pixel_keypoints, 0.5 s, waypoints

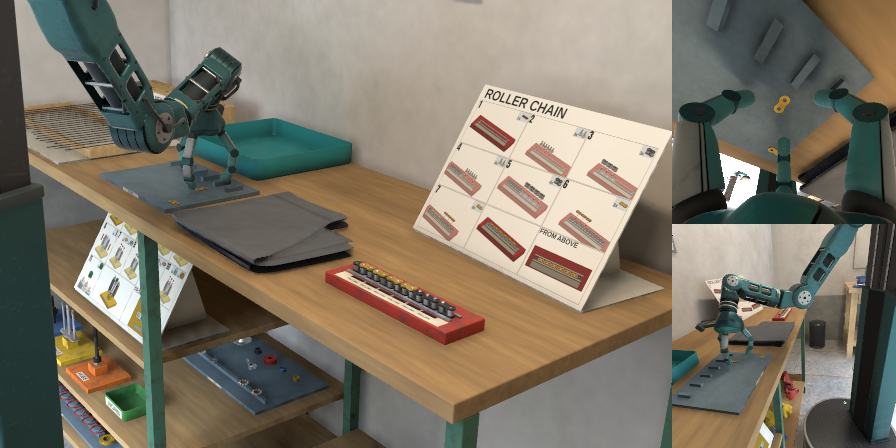R -277 -99 1807, -3 94 33, 70 25 -67, 78, tips 0 -47 152, 41 24 152, -41 24 152. Base. Camera 551, 3 -94 -33

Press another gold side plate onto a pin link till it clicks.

R365342500355421496377433504t500510490i491494491m509494491 B500500500
